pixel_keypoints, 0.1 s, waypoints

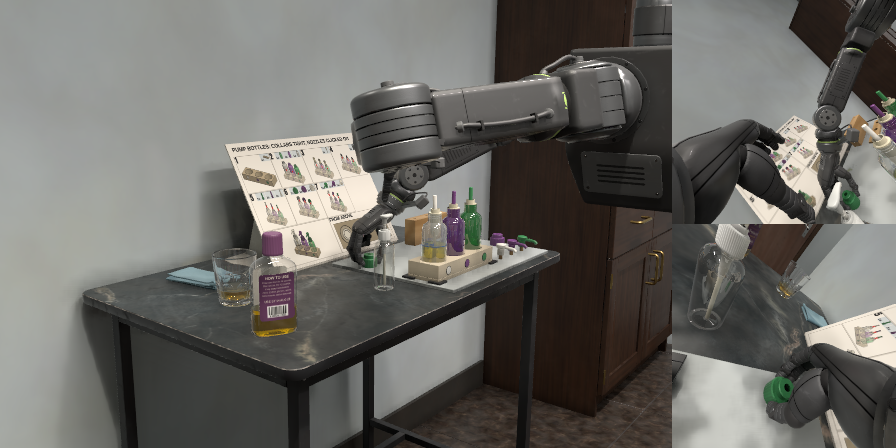R 71 76 1483, 0 98 21, -95 7 -32, 25, tips 13 20 104, 20 59 105, 5 58 105, -8 34 54, -18 33 48. L 85 -86 1292, -7 62 78, 10 78 -62, 80, tips 13 7 104, 18 -86 105, 3 -85 106, -11 -86 103, -24 -86 87. Base. Camera 397, -1 -98 -20

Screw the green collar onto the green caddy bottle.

R532469500538551498525553502t502527490i498485496m500486495r500500499l501500498 L553359500548458502541401499t501500500i500500500m500500500r500500500l500500500 B500500500
